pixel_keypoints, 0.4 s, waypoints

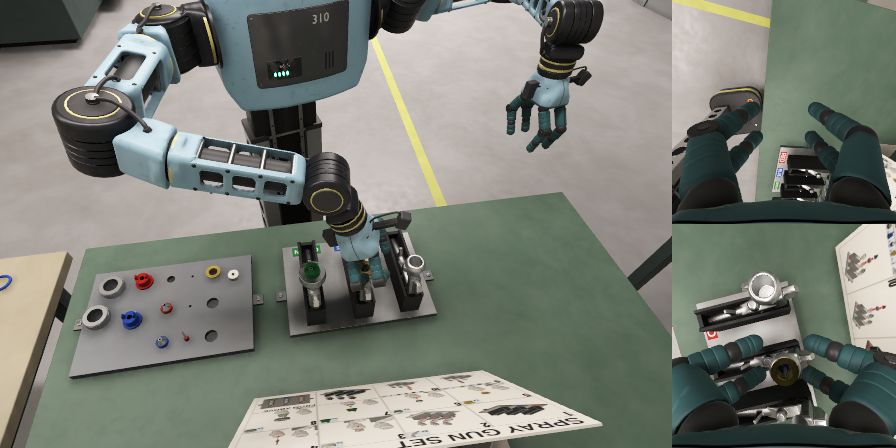R 75 79 694, 40 61 69, -7 76 -64, 35, tips 19 -26 111, 19 25 110, -19 26 110, -19 -26 110. L 404 -185 813, 1 71 71, 31 67 -68, 49, tips 19 33 131, 19 -33 131, -19 -33 131, -19 33 131. Base. Camera 715, 1 -64 -77

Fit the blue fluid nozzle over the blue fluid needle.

R515496482541537487541580481t500500500i500500500m500500500r500499500 L712284500702381497679354503t500501500i500499500m500499500r500500500 B500500500
